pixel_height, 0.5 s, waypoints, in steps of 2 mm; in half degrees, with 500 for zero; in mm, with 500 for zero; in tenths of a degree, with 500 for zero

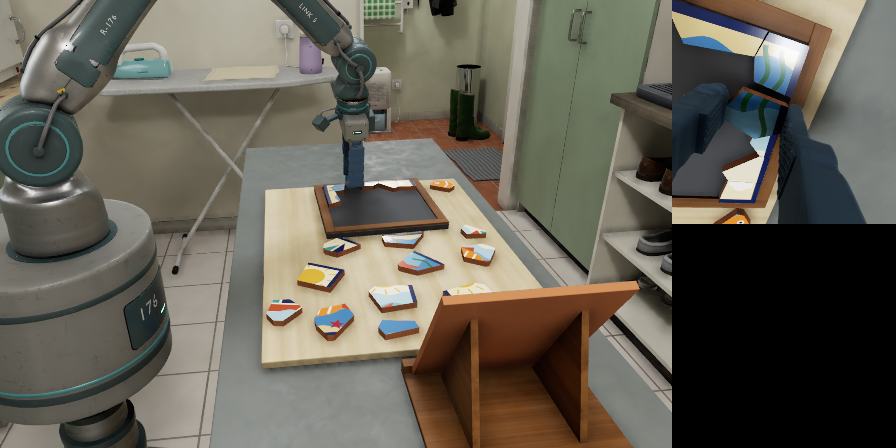R 23 428 1142, -2 98 21, -14 -21 97, 46. Base. Camera 1355, -1 44 90, 100 2 0

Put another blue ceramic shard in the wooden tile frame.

R350177454500501500495 B500500500
